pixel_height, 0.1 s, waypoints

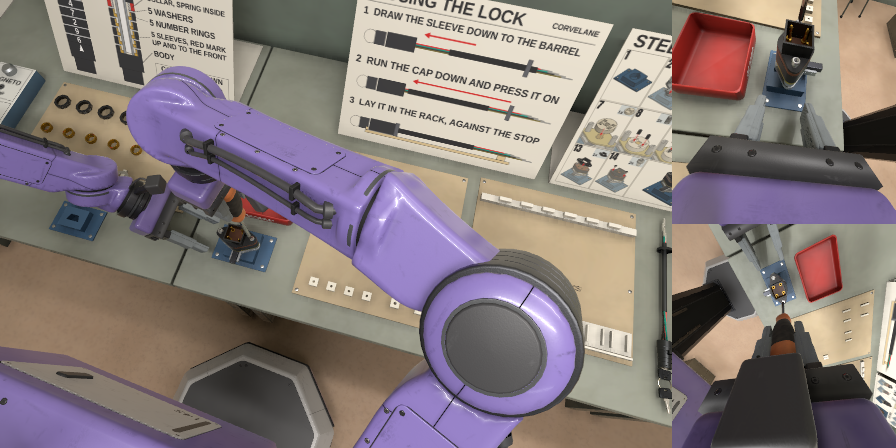R -155 550 250, -2 100 2, 44 -1 90, 30. L -249 753 276, 74 64 -21, -27 0 -96, 50. Base. Camera 787, 0 93 36, 100 0 0

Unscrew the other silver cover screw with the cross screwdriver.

R229200237500600500470 L205231034 B501500500
